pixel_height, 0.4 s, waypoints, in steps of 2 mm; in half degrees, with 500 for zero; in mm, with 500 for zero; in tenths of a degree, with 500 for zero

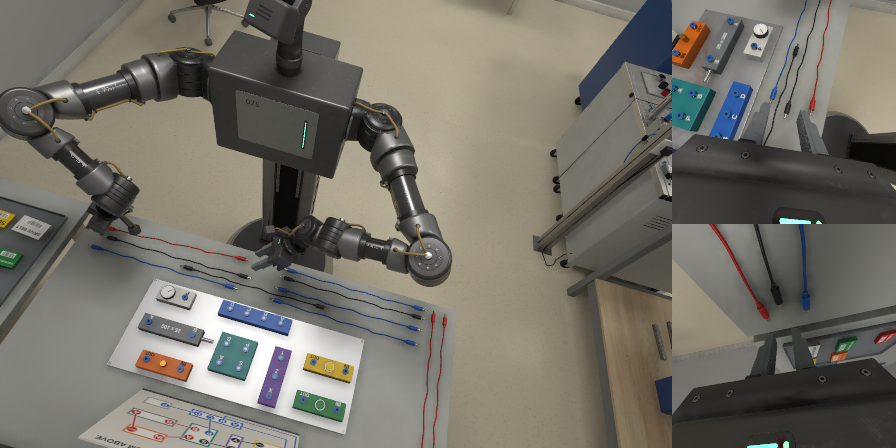R -528 1090 638, -48 87 12, -24 0 -97, 22. L -59 1037 533, -68 73 -5, 11 18 98, 39. Base. Camera 1986, 13 83 54, 99 -16 0

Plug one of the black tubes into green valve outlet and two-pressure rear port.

R099224448 L269259450514456534500 B500500500
